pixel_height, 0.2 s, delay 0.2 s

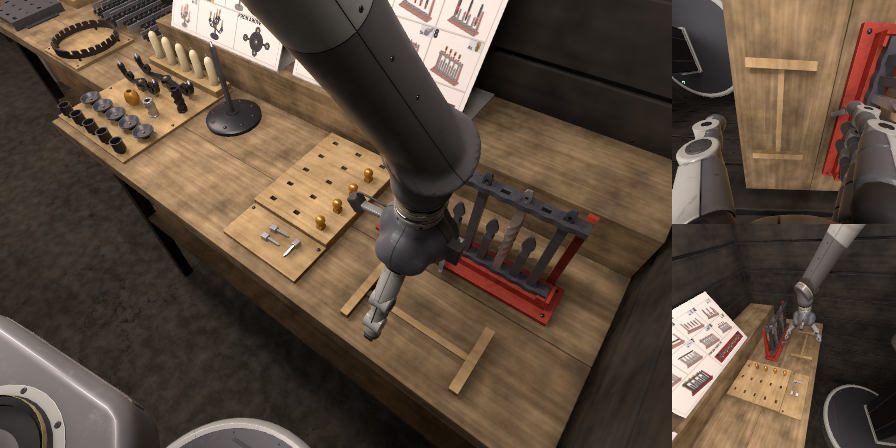R 76 570 324, 0 100 0, 63 0 78, 152, tips 0 -92 176, 30 91 178, 0 91 178, -30 91 178. Base. Camera 668, -5 79 62, 100 6 0

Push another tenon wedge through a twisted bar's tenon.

R414280070t500501500i500500500m500500500r500500500 B500500500
